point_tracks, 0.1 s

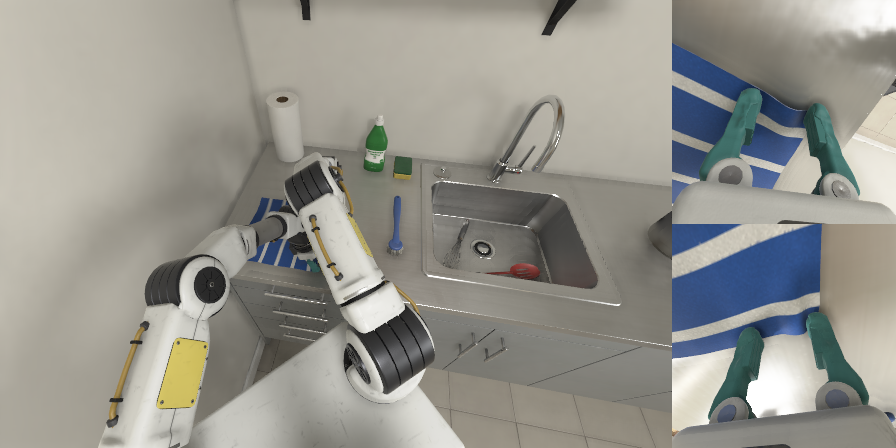R -19 -36 958, 5 62 78, 17 -78 61, 38. L -60 106 845, 23 61 76, -2 79 -62, 37. Camera 1658, 0 -62 -79
0: (326.6, 185.8, 0.864)
1: (327.6, 218.7, 0.940)
2: (330.8, 205.6, 0.975)
10: (301.5, 235.8, 0.754)
11: (313.8, 267.9, 0.828)
12: (315.0, 251.0, 0.863)

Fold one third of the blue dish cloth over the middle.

0: (326.7, 186.1, 0.867)
1: (327.7, 218.6, 0.943)
2: (330.7, 206.5, 0.976)
10: (301.8, 236.2, 0.757)
11: (314.0, 267.6, 0.832)
12: (315.1, 251.7, 0.865)
